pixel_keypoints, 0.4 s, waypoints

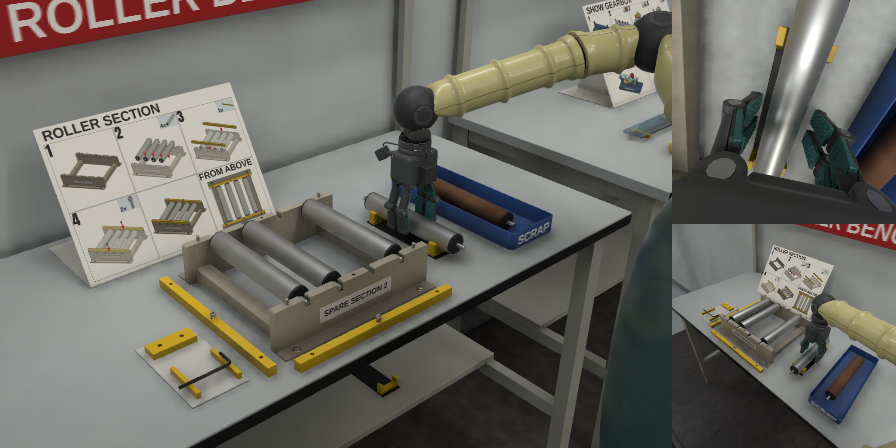R 153 -13 1599, 1 88 47, 77 -30 56, 64. Camera 783, -1 -88 -47

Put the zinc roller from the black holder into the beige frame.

R576414503559505503589486503
